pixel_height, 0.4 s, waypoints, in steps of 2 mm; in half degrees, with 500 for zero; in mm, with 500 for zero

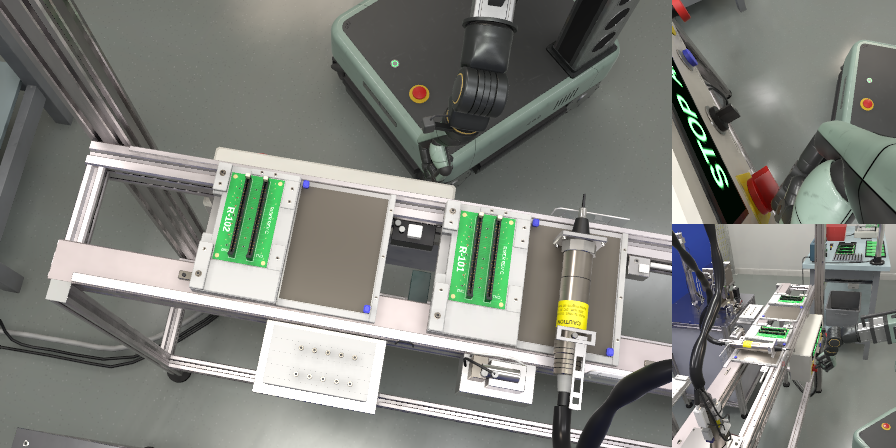R 150 1322 489, 0 71 -70, -34 66 67, 0, tips 21 44 80, 17 47 124, 6 43 74, -10 40 67. Camera 1985, -1 95 30, 100 1 0

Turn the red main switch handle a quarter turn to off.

R433190324499500500500t500500500i500500500m500500500r500500500
